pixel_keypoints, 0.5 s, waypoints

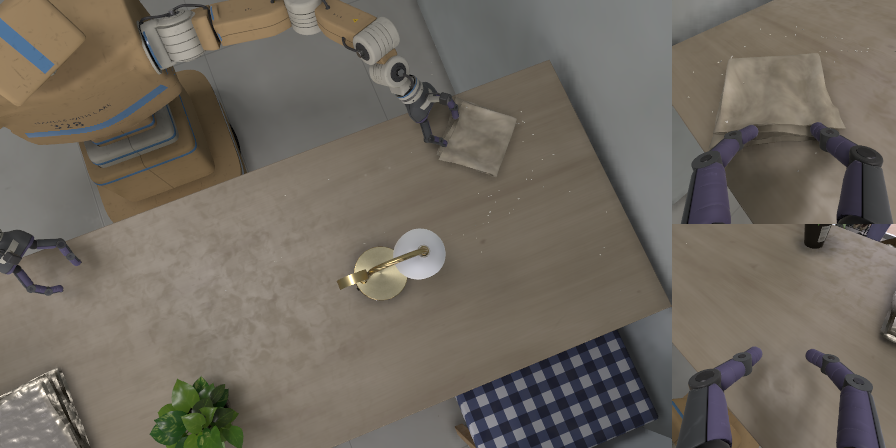R -592 110 1097, 62 47 63, -51 85 -14, 50, tips 0 -33 146, 0 33 146. L 274 -234 1221, 68 41 61, -40 90 -16, 60, tips 0 39 146, 0 -38 147. Camera 1937, 0 -17 -99

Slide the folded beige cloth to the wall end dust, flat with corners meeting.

R175537501241551501220596500t500500500i500500500 L581317505604380504617335505t500499500i500500500
